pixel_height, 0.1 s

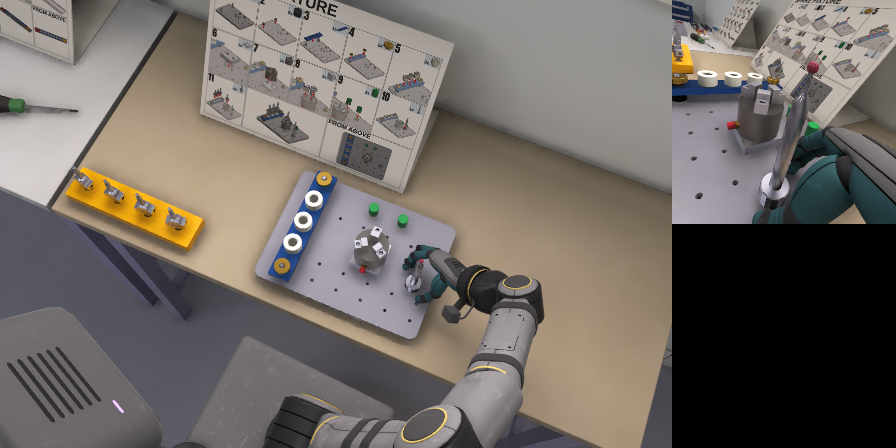R 141 1091 335, -50 86 -12, -24 0 97, 48, tips 12 11 105, 18 70 105, 3 73 105. Base. Camera 1126, 1 93 38, 100 -1 0

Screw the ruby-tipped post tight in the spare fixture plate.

R414281035500500500497t501500500i500498500m500496501 B500500500
